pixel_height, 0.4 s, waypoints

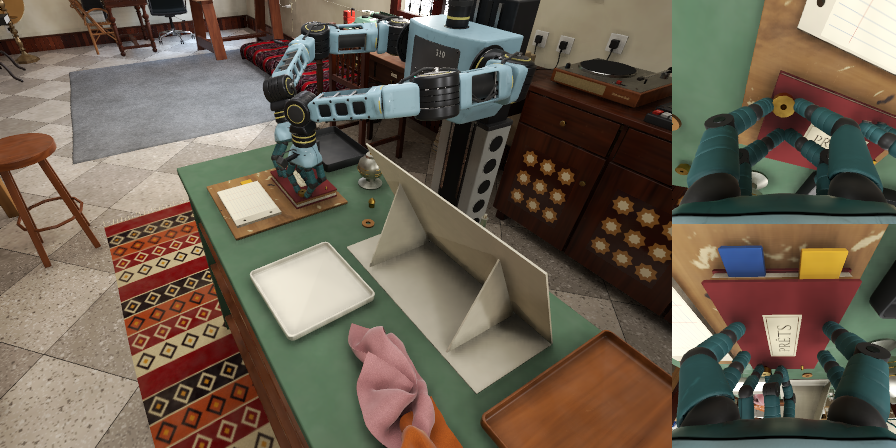R -110 564 971, 20 92 -35, 87 0 50, 80, tips 19 -48 131, 19 48 131, -19 48 131, -19 -48 131. L -78 569 874, 0 100 0, -77 0 64, 17, tips 18 16 131, 19 -17 131, -19 -5 127, -19 7 127. Base. Camera 621, 0 62 78, 100 0 0

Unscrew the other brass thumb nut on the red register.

R297169050500500500499t500500499i500500501m500500500r500500500 L299186052500368500485t501488496i500519493m500506497r500494497
